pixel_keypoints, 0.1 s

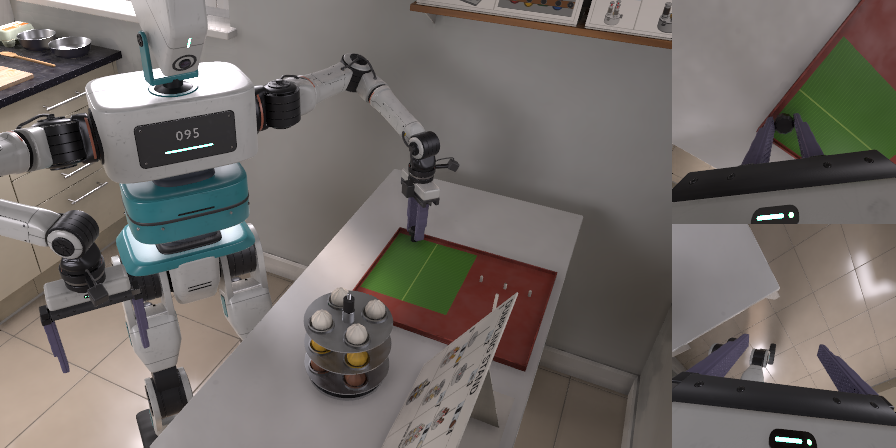R -417 230 1107, -2 83 56, -89 24 -38, 128. L 215 20 1655, -1 83 56, 35 53 -77, 34. Base. Camera 1758, 2 -83 -56

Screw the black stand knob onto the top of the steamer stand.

L582451499581515501574501497 B500500500
